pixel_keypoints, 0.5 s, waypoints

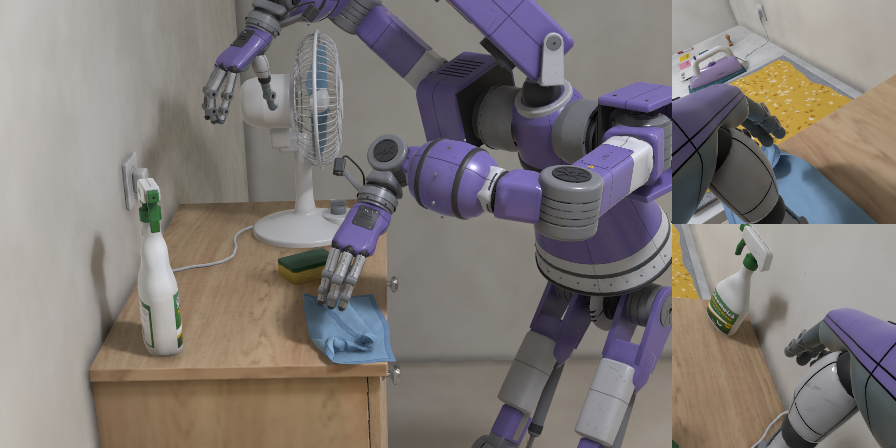R -155 -196 1933, 4 94 33, -73 25 -63, 96, tips 15 -12 123, 21 106 124, 4 106 125, -13 107 122. L -2 99 1742, -27 91 31, 25 -25 94, 88, tips 15 5 124, 21 -98 125, 4 -98 125, -13 -99 122. Camera 1693, -4 -94 -33

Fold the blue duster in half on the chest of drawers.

R405226500 L518489502501577501492609503t500500500i500499500m500500500r500500500
